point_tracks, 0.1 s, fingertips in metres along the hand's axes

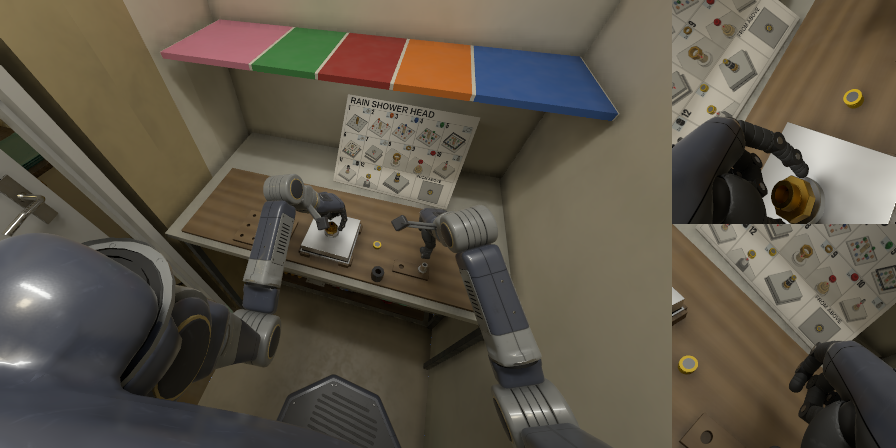R 216 43 654, 1 61 79, 14 -79 60, 32, tips 16 14 108, 16 79 109, 6 44 74, -10 40 66, -21 39 60. L -12 6 757, 0 61 80, -79 49 -37, 13, tips -5 -26 124, 34 -63 126, 7 -44 69, -10 -41 63, -22 -41 56. Camera 689, 0 -61 -80
0: (434.4, 209.1, 0.559)
1: (420.9, 248.7, 0.639)
2: (419.7, 231.6, 0.670)
3 thumb: (0.016, 0.014, 0.108)
4 index: (0.016, 0.079, 0.109)
5 middle: (0.006, 0.044, 0.074)
6 ring: (-0.010, 0.040, 0.066)
7 little: (-0.021, 0.039, 0.060)
10: (330.2, 197.0, 0.662)
11: (326.3, 227.8, 0.751)
12: (335.2, 222.3, 0.763)
13 thumb: (-0.005, -0.026, 0.124)
14 index: (0.034, -0.063, 0.126)
15 middle: (0.007, -0.044, 0.069)
16 ring: (-0.010, -0.041, 0.063)
17 little: (-0.022, -0.041, 0.056)

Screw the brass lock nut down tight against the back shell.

3 thumb: (0.015, 0.014, 0.108)
4 index: (0.016, 0.080, 0.109)
5 middle: (0.006, 0.043, 0.074)
6 ring: (-0.010, 0.040, 0.065)
10: (330.1, 197.0, 0.661)
11: (324.9, 228.7, 0.749)
12: (336.6, 221.5, 0.765)
13 thumb: (0.006, -0.019, 0.124)
14 index: (0.023, -0.071, 0.126)
17 little: (-0.021, -0.041, 0.056)
